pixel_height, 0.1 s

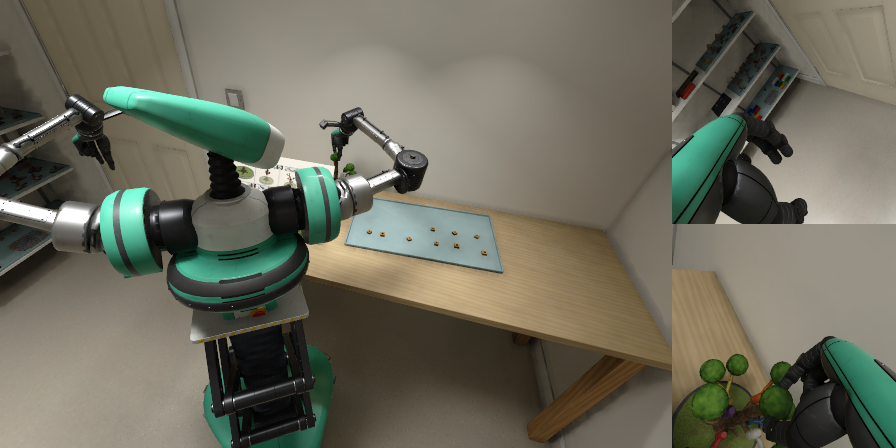R 23 607 1194, -1 100 0, -31 0 95, 20, tips 16 22 124, 15 69 126, 7 45 63, -10 43 56, -22 42 51. L -707 504 895, 0 100 0, 75 0 -66, 45, tips 15 -16 124, 24 -76 125, 6 -77 125, -10 -40 66, -21 -39 59. Base. Camera 835, 2 63 77, 100 -3 0

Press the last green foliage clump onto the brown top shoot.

R336155222500500500485t500508498i501493498m500500501r500500501l501499501 L106161331500500500501t500500500i500500500r500500500l500500500 B500500500
